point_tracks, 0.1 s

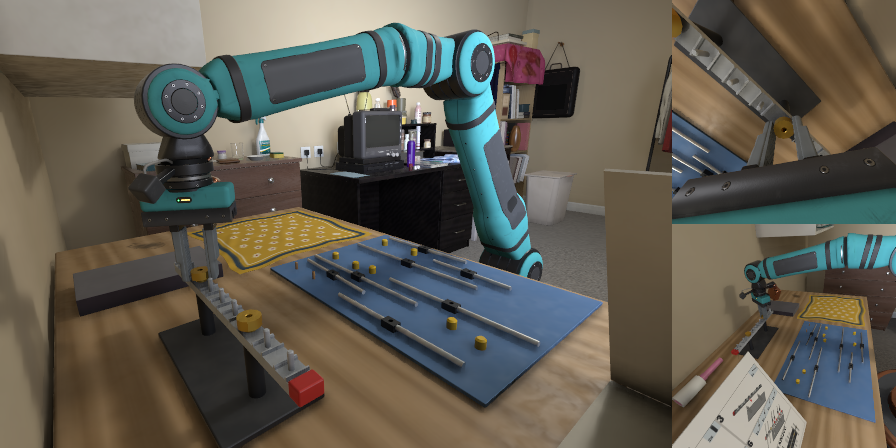R -192 66 502, 3 96 27, -99 6 -10, 25. Base. Camera 303, -3 -96 -27
0: (186.9, 185.3, 0.469)
1: (215.4, 268.3, 0.504)
2: (182.8, 270.6, 0.500)
base: (0.000, 0.000, 0.000)

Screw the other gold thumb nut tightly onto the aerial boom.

0: (186.5, 185.0, 0.469)
1: (211.0, 270.8, 0.494)
2: (187.0, 267.6, 0.508)
